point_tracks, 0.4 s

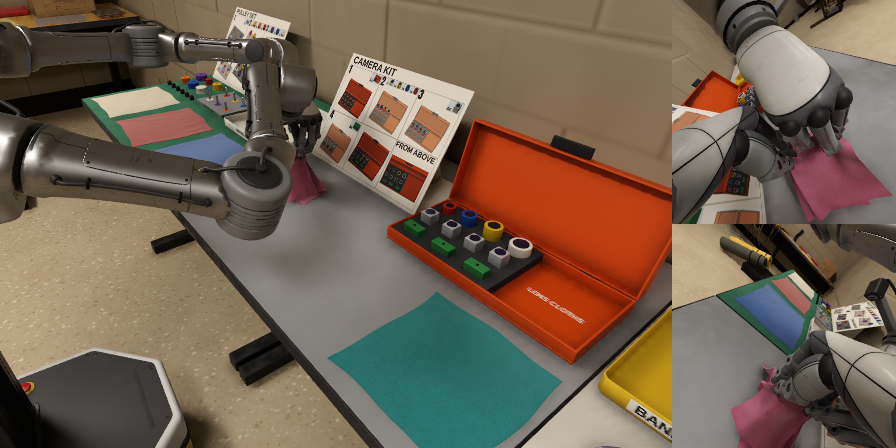R -143 -156 1112, 8 80 60, -61 -44 66, 0, tips 18 46 134, 27 55 136, 6 50 133, -11 47 60. L -84 -183 1150, 0 83 56, -61 -44 66, 0, tips 18 -46 133, 28 -57 137, 5 -42 129, -11 -47 60. Base. Camera 585, 0 -83 -56
0: (267.5, 111.3, 1.040)
1: (277.9, 159.6, 1.106)
2: (273.5, 156.7, 1.119)
3: (0.018, 0.046, 0.134)
4: (0.027, 0.055, 0.136)
5: (0.006, 0.050, 0.133)
6: (-0.011, 0.047, 0.060)
10: (299.0, 102.5, 1.083)
11: (299.0, 148.1, 1.157)
12: (303.5, 150.8, 1.143)
13: (0.018, -0.046, 0.133)
14: (0.028, -0.057, 0.137)
15: (0.005, -0.042, 0.129)
16: (-0.011, -0.047, 0.060)
base: (0.000, 0.000, 0.000)

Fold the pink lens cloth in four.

0: (267.1, 109.1, 1.037)
1: (277.4, 157.7, 1.103)
2: (273.1, 154.8, 1.116)
3: (0.023, 0.084, 0.113)
4: (0.020, 0.033, 0.125)
5: (0.005, 0.034, 0.123)
10: (298.7, 100.7, 1.080)
11: (298.7, 146.5, 1.154)
12: (303.3, 149.3, 1.141)
13: (0.022, -0.082, 0.114)
14: (0.019, -0.032, 0.125)
15: (0.005, -0.036, 0.125)
